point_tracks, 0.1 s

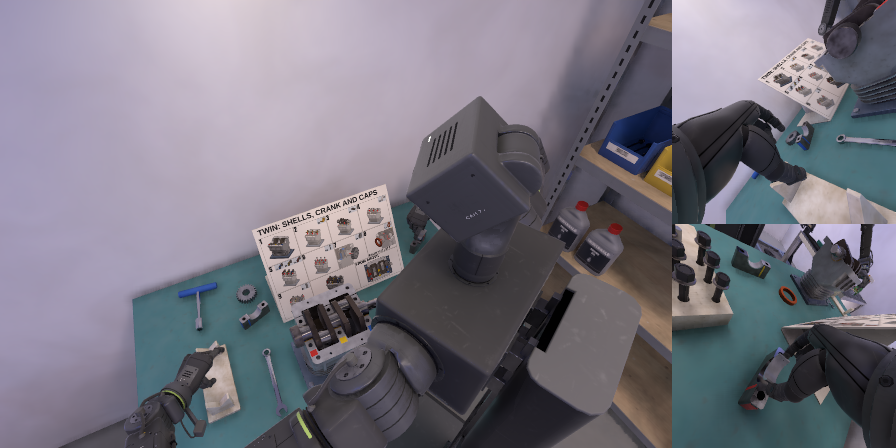R 283 32 1230, 3 69 72, -56 61 -56, 24, tips 12 14 104, 12 63 105, 5 38 52, -8 36 47, -19 35 42. L -284 338 866, 18 25 95, -22 95 -21, 39, tips 12 -4 104, 13 -74 106, 5 -37 62, -8 -33 55, -18 -33 50. Base. Camera 976, -4 -70 -72
0: (423.3, 206.7, 1.143)
1: (421.0, 228.3, 1.242)
2: (415.4, 236.5, 1.217)
3: (0.012, 0.014, 0.104)
4: (0.012, 0.063, 0.105)
5: (0.005, 0.038, 0.052)
6: (-0.008, 0.036, 0.047)
7: (-0.019, 0.035, 0.042)
10: (187.8, 371.0, 0.752)
11: (212.5, 377.2, 0.860)
12: (219.7, 351.5, 0.872)
13: (0.012, -0.004, 0.104)
14: (0.013, -0.074, 0.106)
15: (0.005, -0.037, 0.062)
16: (-0.008, -0.033, 0.055)
17: (-0.018, -0.033, 0.050)
base: (0.000, 0.000, 0.000)

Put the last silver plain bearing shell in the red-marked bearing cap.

0: (422.9, 208.1, 1.147)
1: (419.7, 230.8, 1.242)
2: (416.0, 236.2, 1.225)
3: (0.013, 0.027, 0.102)
4: (0.014, 0.051, 0.103)
7: (-0.018, 0.035, 0.043)
10: (187.7, 371.0, 0.752)
11: (212.5, 377.1, 0.860)
12: (219.6, 351.7, 0.872)
13: (0.013, -0.004, 0.105)
14: (0.013, -0.075, 0.106)
17: (-0.017, -0.033, 0.049)
